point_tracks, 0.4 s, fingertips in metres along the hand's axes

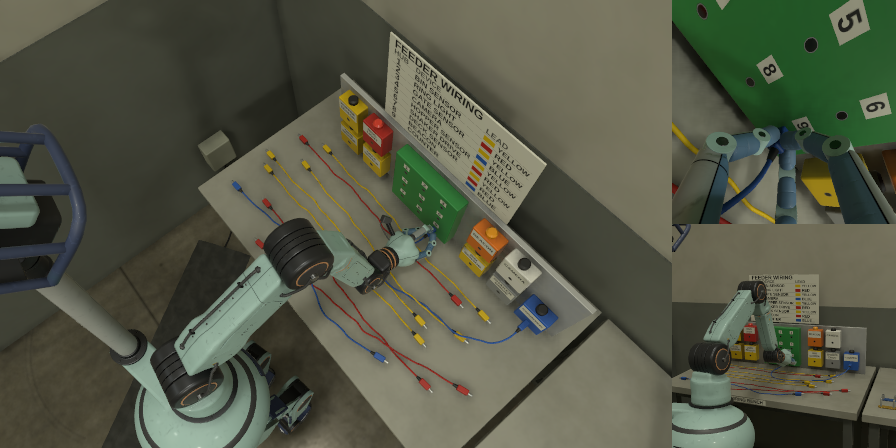R 252 21 1368, 75 -41 53, 66 32 -68, 5, tips 0 -14 145, 4 2 141, -9 10 144. Base. Camera 1343, -5 -40 -92
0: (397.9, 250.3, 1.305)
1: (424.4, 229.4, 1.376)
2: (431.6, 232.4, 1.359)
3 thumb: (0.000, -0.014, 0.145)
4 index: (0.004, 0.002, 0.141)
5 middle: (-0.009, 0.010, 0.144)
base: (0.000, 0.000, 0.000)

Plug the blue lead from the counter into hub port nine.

0: (397.2, 250.8, 1.304)
1: (424.0, 230.0, 1.375)
2: (430.7, 232.8, 1.359)
3 thumb: (0.000, -0.015, 0.145)
4 index: (0.004, 0.003, 0.141)
5 middle: (-0.010, 0.010, 0.145)
